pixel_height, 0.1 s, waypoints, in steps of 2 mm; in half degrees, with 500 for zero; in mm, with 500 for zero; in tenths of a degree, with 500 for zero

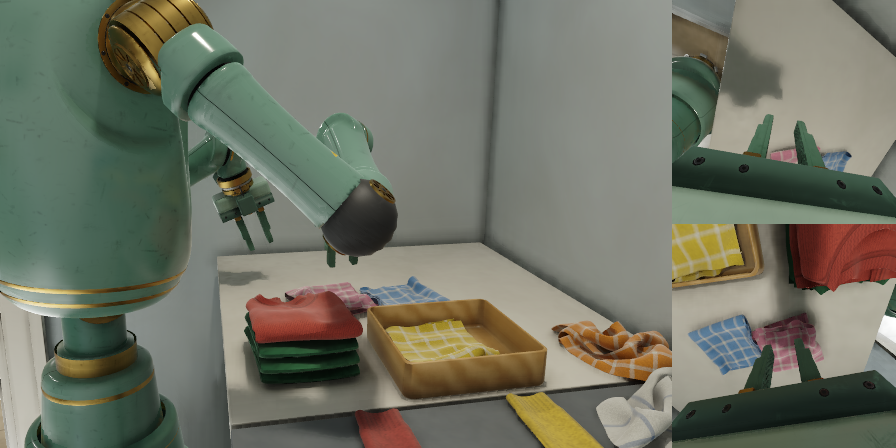R 13 308 1017, -1 99 15, -95 4 -31, 30. L -156 330 1213, 29 94 20, 89 -34 29, 30. Base. Camera 1222, 0 24 97, 100 -1 0

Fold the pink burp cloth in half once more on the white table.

R354279431495506493500 L258239446 B500500500
